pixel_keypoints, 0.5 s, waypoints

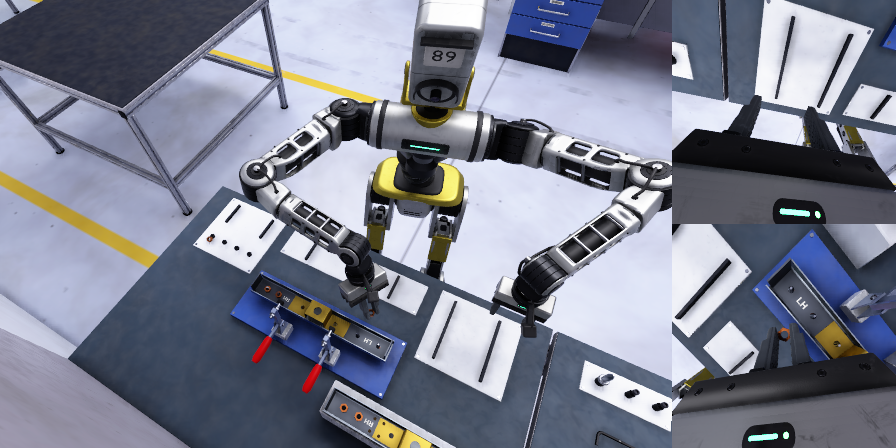R 90 223 1000, 23 79 56, -85 45 -28, 16. L 406 215 915, 6 57 82, -87 -37 31, 61. Base. Camera 1067, -5 -57 -82

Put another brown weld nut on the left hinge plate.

R531623483546667480536676482 L688603500
